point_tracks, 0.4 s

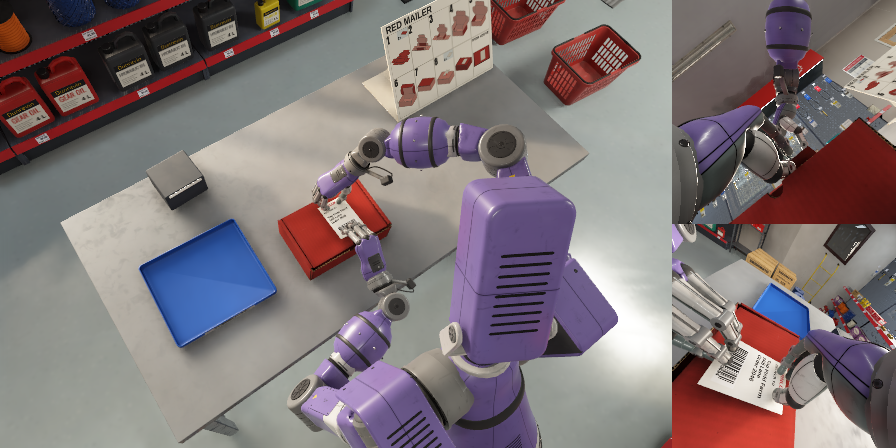R -8 -56 1287, -6 43 90, -92 33 -22, 21, tips 15 29 124, 22 65 125, 4 65 125, -12 65 122. L 44 17 1249, -52 -52 68, 6 77 64, 9, tips 16 -32 124, 22 -57 126, 4 -55 124, -12 -52 121. Base. Camera 1235, 6 -43 -90
0: (334.4, 178.9, 1.179)
1: (339.0, 199.6, 1.291)
2: (324.7, 204.5, 1.282)
3: (0.015, 0.029, 0.124)
4: (0.022, 0.065, 0.125)
5: (0.004, 0.065, 0.125)
6: (-0.012, 0.065, 0.122)
10: (379.3, 255.6, 1.168)
11: (352.4, 233.7, 1.258)
12: (351.9, 225.2, 1.240)
13: (0.016, -0.032, 0.124)
14: (0.022, -0.057, 0.126)
15: (0.004, -0.055, 0.124)
16: (-0.012, -0.052, 0.121)
base: (0.000, 0.000, 0.000)

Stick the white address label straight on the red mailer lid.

0: (334.3, 179.4, 1.181)
1: (339.1, 200.0, 1.293)
2: (324.5, 205.1, 1.284)
3: (0.014, 0.028, 0.125)
4: (0.021, 0.065, 0.125)
5: (0.004, 0.066, 0.125)
10: (381.3, 257.9, 1.166)
11: (354.2, 235.6, 1.256)
12: (353.8, 227.6, 1.239)
13: (0.016, -0.034, 0.123)
15: (0.004, -0.056, 0.124)
